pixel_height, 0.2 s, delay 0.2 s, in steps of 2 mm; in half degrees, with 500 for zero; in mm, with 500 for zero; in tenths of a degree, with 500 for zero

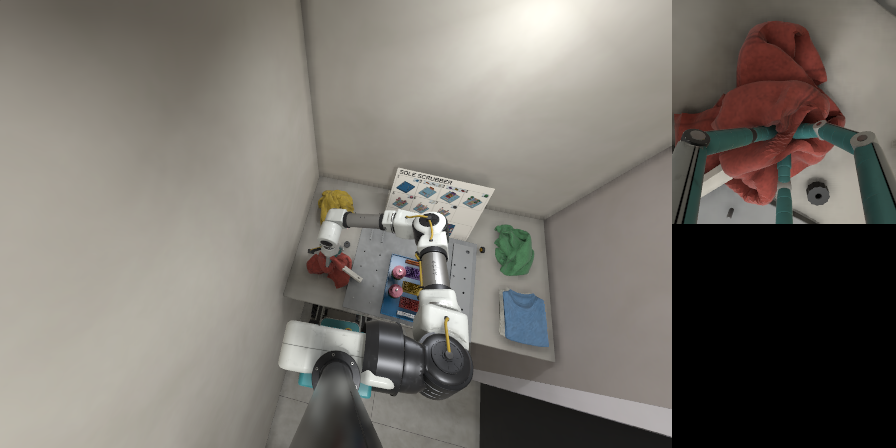R -29 1208 359, 0 100 0, 21 0 98, 14, tips 0 -14 199, 11 6 200, -12 7 200. Base. Camera 2033, 0 92 40, 100 0 0

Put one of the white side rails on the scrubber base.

R330257412500500500527t500485501i513508500m486507500 B500500500
